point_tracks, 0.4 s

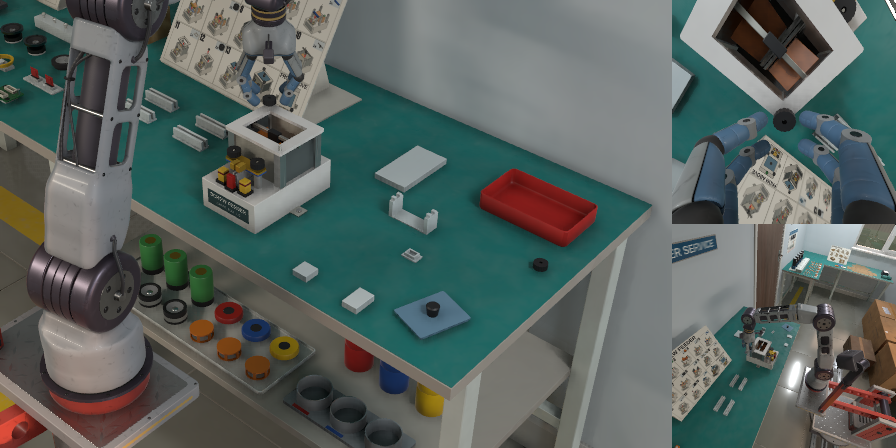R -119 -236 1907, -3 76 65, -100 2 -7, 34, tips 19 -25 147, 18 25 147, -18 24 147, -18 -25 147. Base. Camera 1100, 2 -80 -59
0: (268.0, 32.7, 1.829)
1: (283.9, 91.1, 1.909)
2: (253.6, 91.5, 1.905)
3: (0.019, -0.025, 0.147)
4: (0.018, 0.025, 0.147)
5: (-0.018, 0.024, 0.147)
6: (-0.018, -0.025, 0.147)
base: (0.000, 0.000, 0.000)

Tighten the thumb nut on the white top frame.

0: (266.1, 32.9, 1.828)
1: (279.7, 89.1, 1.914)
2: (251.1, 94.3, 1.897)
3: (0.019, -0.026, 0.147)
5: (-0.018, 0.025, 0.147)
6: (-0.018, -0.024, 0.146)
